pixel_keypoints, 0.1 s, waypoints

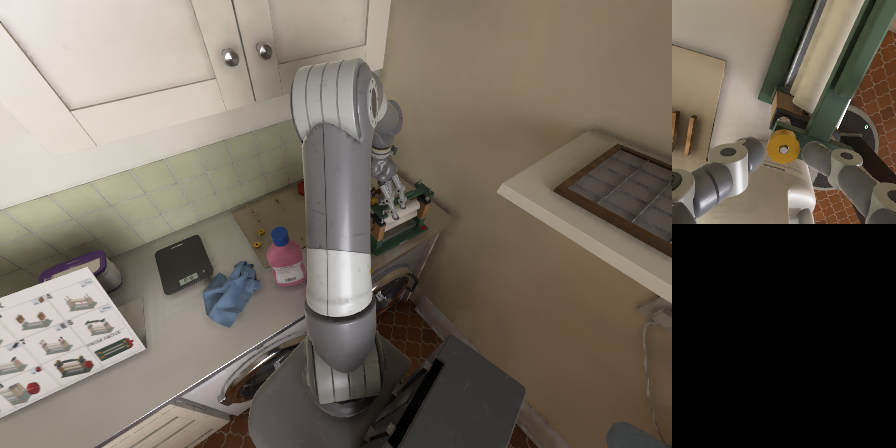R 134 -94 911, 2 66 75, 76 48 -45, 29, tips 0 -27 176, 30 95 176, 0 25 178, -30 105 172. Base. Head -49 49. Camera 862, 0 -65 -76

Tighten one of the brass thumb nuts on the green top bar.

R541417499529457494546461505t500499500i500515492m500502500r500511492 B500500501 E501500
